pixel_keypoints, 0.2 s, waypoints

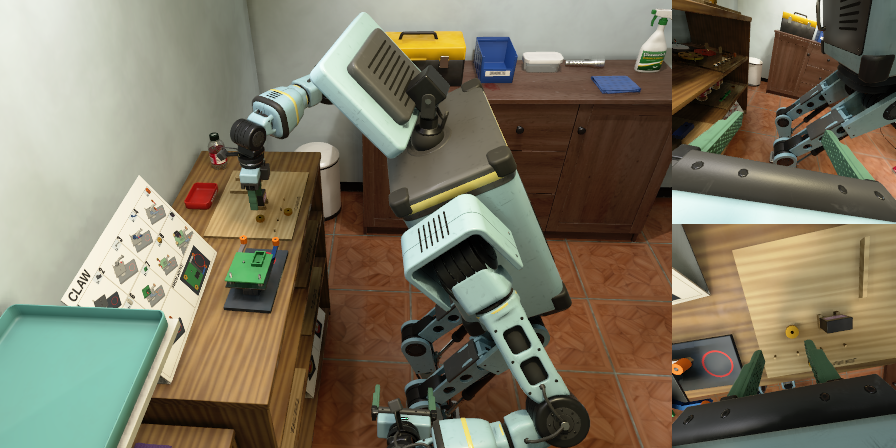R -226 -71 1498, 0 76 65, 6 -65 76, 56. L 157 391 1227, 12 -40 91, 99 3 -12, 110. Base. Camera 1839, -4 -77 -63

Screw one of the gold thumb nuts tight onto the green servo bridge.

R414413518418476518423453517 L566808500
